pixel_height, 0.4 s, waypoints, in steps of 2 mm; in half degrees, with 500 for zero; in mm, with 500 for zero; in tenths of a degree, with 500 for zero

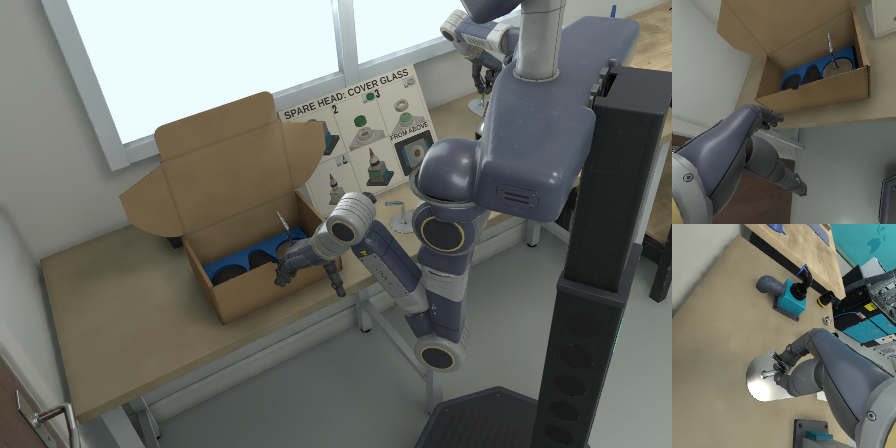R 355 833 1635, -7 100 -2, 97 7 24, 0, tips 15 38 124, 24 52 125, 6 54 126, -10 42 56, -22 42 51. L -130 809 838, 0 100 0, 86 0 -51, 96, tips 15 12 123, 21 -106 124, 4 -106 125, -13 -107 122, -28 -104 102. Base. Camera 1807, -7 62 78, 99 11 0

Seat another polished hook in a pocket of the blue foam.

R466077521500448501499t501510496i499496498m499492496r500499500l501499500 L314282499 B500500500
